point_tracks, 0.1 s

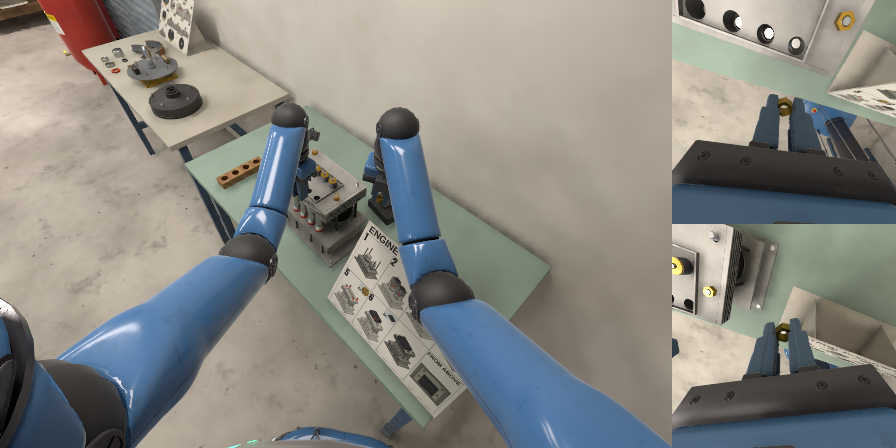R 110 -67 790, -2 50 87, 94 30 -15, 16. L -98 -84 863, 0 62 79, 76 51 -40, 16. Base. Camera 924, 0 -62 -79
0: (387.4, 163.8, 0.686)
1: (372.5, 193.8, 0.793)
2: (386.5, 197.9, 0.788)
10: (294.2, 157.3, 0.768)
11: (303.6, 195.1, 0.855)
12: (294.0, 188.9, 0.870)
base: (0.000, 0.000, 0.000)

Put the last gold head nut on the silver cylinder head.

0: (388.1, 163.8, 0.686)
1: (376.1, 194.7, 0.792)
2: (383.9, 197.0, 0.789)
10: (294.9, 157.2, 0.768)
11: (302.0, 193.6, 0.858)
12: (296.6, 190.1, 0.866)
base: (0.023, 0.030, -0.026)
